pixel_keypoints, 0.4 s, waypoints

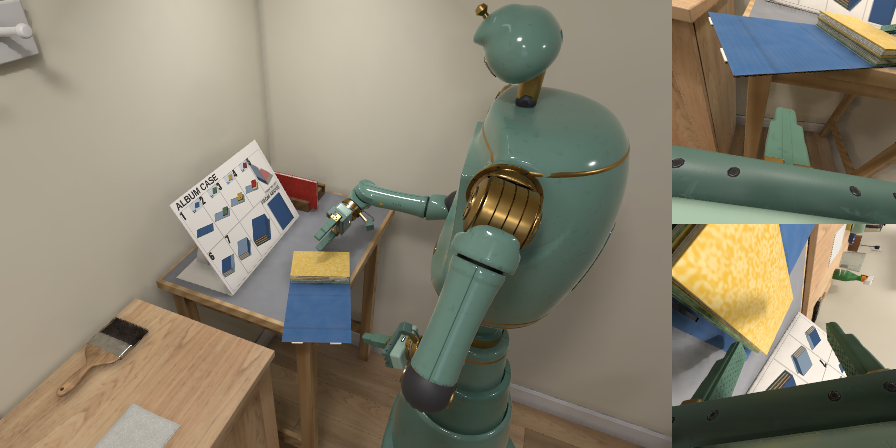R -48 52 1323, -66 69 -28, 0 -37 -93, 87. L 83 297 1153, -82 -4 57, 51 -50 70, 0. Base. Camera 1733, 1 -81 -59

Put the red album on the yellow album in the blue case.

R508478508483527505481511512 L573683500 B500500500
